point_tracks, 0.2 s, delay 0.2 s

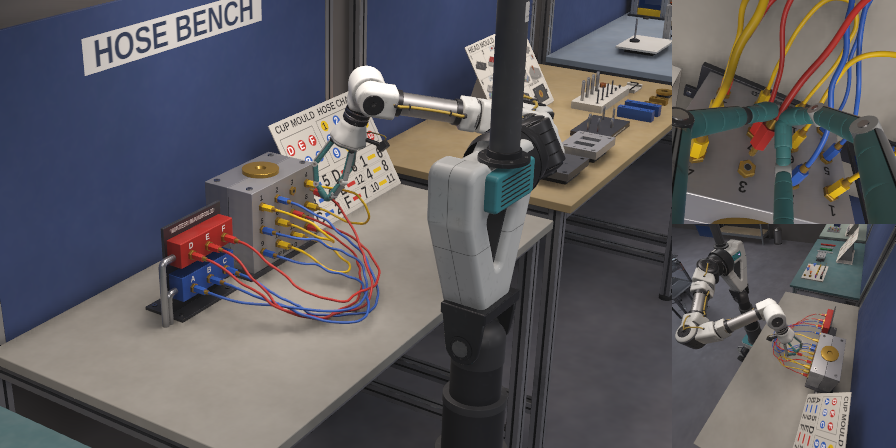R -20 -64 2570, -31 83 46, -59 21 -78, 0, tips 0 -12 198, 0 1 199, -5 2 195. Base. Camera 1159, 0 -92 -40
0: (342.3, 151.7, 2.515)
1: (328.9, 195.0, 2.578)
2: (323.8, 196.6, 2.562)
3: (0.000, -0.012, 0.198)
4: (0.000, 0.001, 0.199)
5: (-0.005, 0.002, 0.195)
base: (0.000, 0.000, 0.000)

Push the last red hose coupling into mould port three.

0: (339.0, 152.2, 2.523)
1: (334.2, 192.3, 2.615)
2: (311.0, 200.3, 2.538)
3: (0.000, 0.031, 0.176)
4: (-0.050, -0.029, 0.159)
5: (0.040, -0.023, 0.165)
